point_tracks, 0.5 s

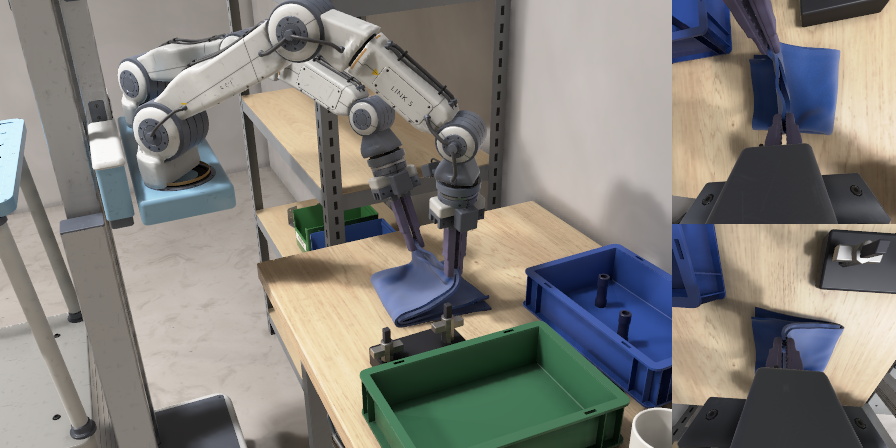R 199 75 1183, 4 85 53, -94 21 -27, 5. L 144 35 1273, 33 93 14, -90 36 -26, 5. Camera 699, -6 -89 -45
0: (456.0, 206.2, 1.120)
1: (459.0, 265.4, 1.187)
2: (445.6, 268.8, 1.180)
10: (393.0, 180.0, 1.256)
11: (407.8, 244.5, 1.270)
12: (419.9, 239.4, 1.276)

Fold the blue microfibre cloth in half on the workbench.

0: (477.3, 221.8, 1.148)
1: (479.4, 280.0, 1.212)
2: (469.2, 282.8, 1.206)
10: (411.1, 195.3, 1.281)
11: (428.6, 257.2, 1.297)
12: (437.8, 252.9, 1.302)
